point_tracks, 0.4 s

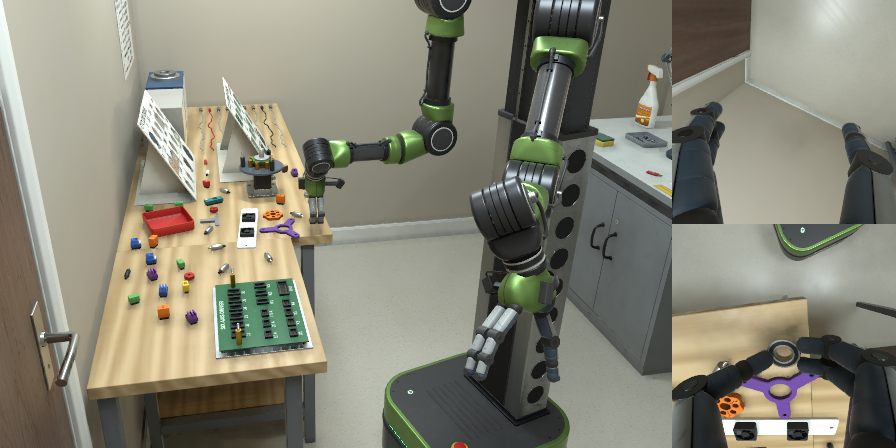R -62 -12 1915, -1 90 44, 16 43 -89, 22, tips 0 -19 129, 12 20 130, -12 20 130. L 259 209 948, -16 99 -3, 87 15 47, 126, tips 0 75 145, 12 -74 147, -12 -74 147. Base. Camera 1654, 1 -90 -43
0: (313.7, 180.6, 1.863)
1: (312.8, 215.9, 1.934)
2: (314.7, 222.1, 1.897)
3: (0.000, -0.019, 0.129)
4: (0.012, 0.020, 0.130)
5: (-0.012, 0.020, 0.130)
10: (527.7, 286.1, 0.951)
11: (551.8, 371.2, 0.982)
12: (476.0, 366.1, 0.914)
13: (0.000, 0.075, 0.145)
14: (0.012, -0.074, 0.147)
15: (-0.012, -0.074, 0.147)
base: (0.000, 0.000, 0.000)

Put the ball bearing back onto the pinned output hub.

0: (313.4, 178.7, 1.862)
1: (312.9, 215.0, 1.926)
2: (314.1, 219.1, 1.902)
3: (0.000, -0.016, 0.128)
4: (0.012, 0.018, 0.129)
5: (-0.012, 0.018, 0.129)
10: (527.6, 286.2, 0.951)
11: (551.7, 371.4, 0.981)
12: (475.9, 366.2, 0.913)
